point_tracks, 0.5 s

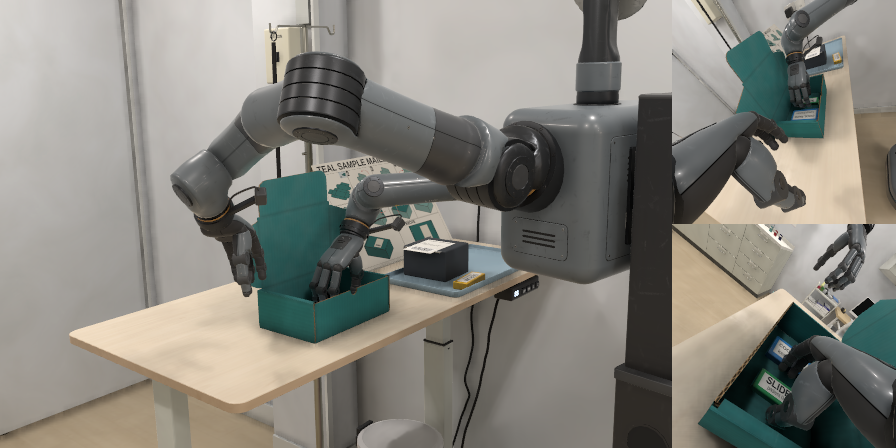R 16 158 1545, 3 98 19, -66 16 -74, 53, tips 16 12 124, 27 81 125, 6 81 125, -16 81 121. L -146 96 1274, 21 96 19, -7 20 -98, 70, tips 17 -3 124, 28 -90 125, 6 -90 125, -16 -90 121. Base. Camera 1392, -3 -98 -21
0: (340.9, 242.8, 1.522)
1: (353.7, 294.9, 1.572)
2: (331.1, 303.3, 1.519)
3: (0.016, 0.012, 0.124)
4: (0.027, 0.081, 0.125)
5: (0.006, 0.081, 0.125)
6: (-0.016, 0.081, 0.121)
10: (233.9, 211.7, 1.252)
11: (245.2, 286.5, 1.230)
12: (254.7, 271.9, 1.319)
13: (0.017, -0.003, 0.124)
14: (0.028, -0.090, 0.125)
15: (0.006, -0.090, 0.125)
16: (-0.016, -0.090, 0.121)
base: (0.000, 0.000, 0.000)

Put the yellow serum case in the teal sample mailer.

0: (358.8, 194.6, 1.522)
1: (373.7, 248.4, 1.568)
2: (347.4, 254.7, 1.523)
3: (0.017, 0.012, 0.124)
4: (0.027, 0.082, 0.125)
10: (233.9, 211.5, 1.252)
11: (245.2, 286.4, 1.230)
12: (254.8, 271.7, 1.319)
13: (0.017, -0.004, 0.123)
14: (0.027, -0.090, 0.125)
